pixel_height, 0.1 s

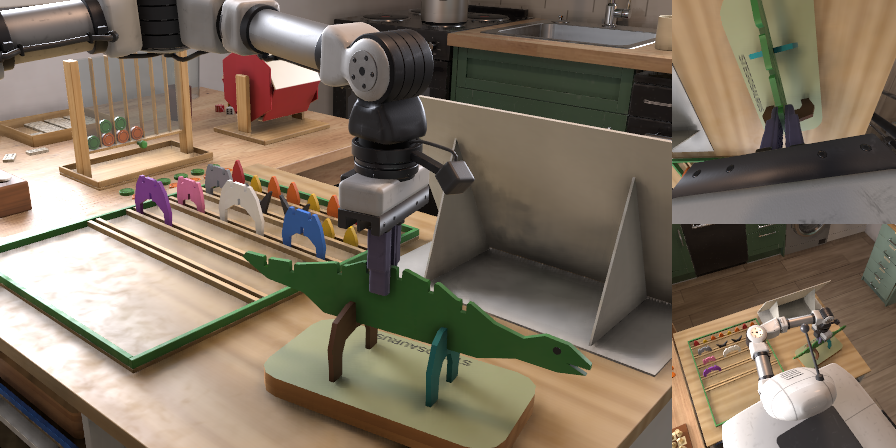R 51 351 722, 0 100 0, -52 0 -85, 6. Base. Camera 487, 0 37 93, 100 0 0

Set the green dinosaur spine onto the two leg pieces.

R382281132500500500515 B500500500
